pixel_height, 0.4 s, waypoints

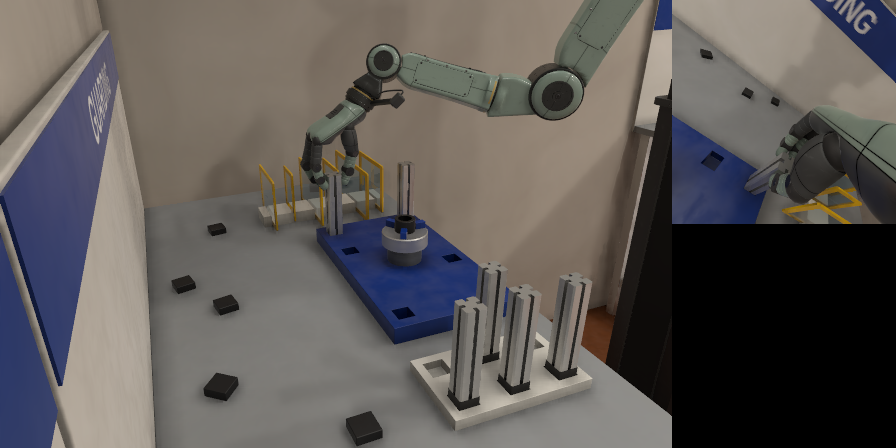R -21 374 1076, -2 100 0, -95 -1 -32, 27, tips 19 32 149, 28 78 151, 5 78 151, -16 70 146. Base. Camera 532, -1 41 91, 100 4 0

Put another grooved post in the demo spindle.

R331166185500498498522t500490500i500512499m500511499r500515500 B500500500
